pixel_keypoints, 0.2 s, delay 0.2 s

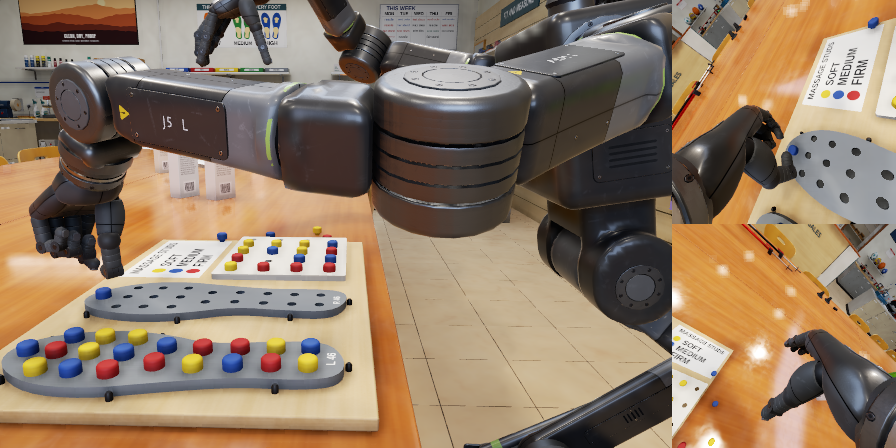R -180 -293 857, 0 97 22, -100 -2 6, 96, tips 15 -12 123, 21 106 124, 4 106 125, -13 107 122, -28 104 102. L -271 60 556, -1 98 22, 73 15 -66, 11, tips 18 -28 107, 17 -66 108, 7 -43 74, -10 -40 65, -21 -39 59. Camera 230, 1 -97 -22

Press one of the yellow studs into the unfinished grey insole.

R395145500430251500366252500 L256418504274579502261568507t500500500i500500500m500500500r500500500l500500500
